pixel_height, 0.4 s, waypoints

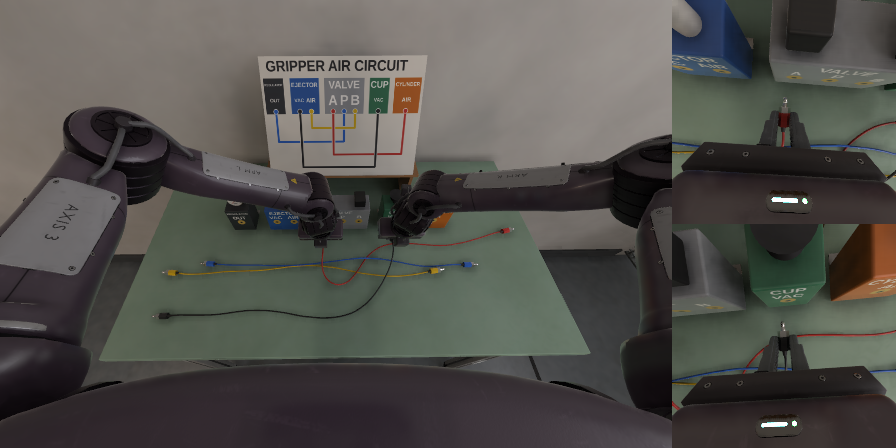R 165 653 402, 0 94 34, 100 0 1, 15. L -39 655 399, 0 94 35, 100 0 1, 15. Base. Head 0 56. Camera 708, 0 83 56, 100 0 0

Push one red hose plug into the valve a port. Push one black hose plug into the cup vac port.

R393232057500500500485 L323233054500500500485 B500500500
